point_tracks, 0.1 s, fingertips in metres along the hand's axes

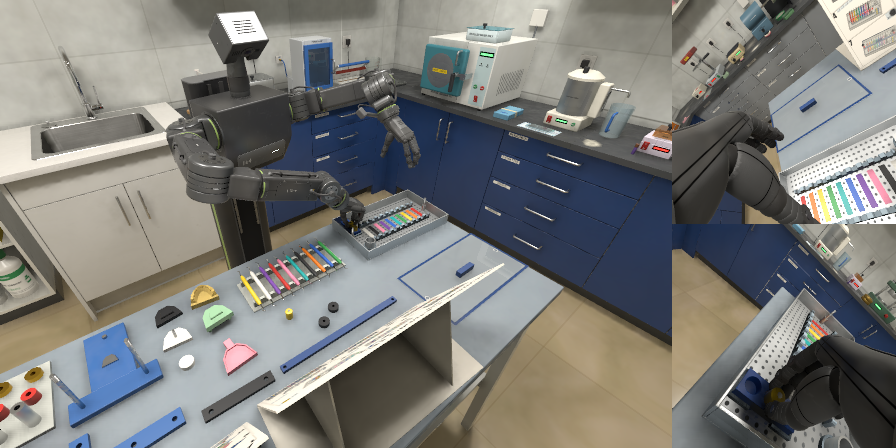R 48 -4 1035, 2 78 63, 83 -36 42, 10, tips 12 26 105, 20 49 106, 5 48 106, -9 36 47, -18 35 43. L 178 -189 953, 0 80 60, -73 -41 54, 81, tips 13 10 103, 18 -89 104, 3 -90 105, -11 -90 102, -24 -88 86. Base. Camera 647, 0 -80 -60
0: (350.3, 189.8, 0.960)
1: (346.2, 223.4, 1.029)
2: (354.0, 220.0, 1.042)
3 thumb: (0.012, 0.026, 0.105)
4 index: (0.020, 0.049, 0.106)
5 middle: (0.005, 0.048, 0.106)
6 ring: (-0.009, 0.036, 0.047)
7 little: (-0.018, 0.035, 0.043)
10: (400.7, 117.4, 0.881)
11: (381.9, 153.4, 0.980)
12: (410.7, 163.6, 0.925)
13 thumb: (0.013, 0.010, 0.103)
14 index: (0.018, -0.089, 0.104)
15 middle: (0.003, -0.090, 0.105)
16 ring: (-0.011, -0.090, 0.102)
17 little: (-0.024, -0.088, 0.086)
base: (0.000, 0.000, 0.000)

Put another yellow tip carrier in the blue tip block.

0: (350.2, 189.3, 0.960)
1: (345.7, 223.1, 1.028)
2: (354.2, 219.4, 1.042)
3 thumb: (0.013, 0.025, 0.105)
4 index: (0.019, 0.051, 0.106)
5 middle: (0.005, 0.050, 0.106)
6 ring: (-0.009, 0.035, 0.047)
10: (400.8, 117.5, 0.881)
11: (381.9, 153.4, 0.980)
12: (410.7, 163.7, 0.925)
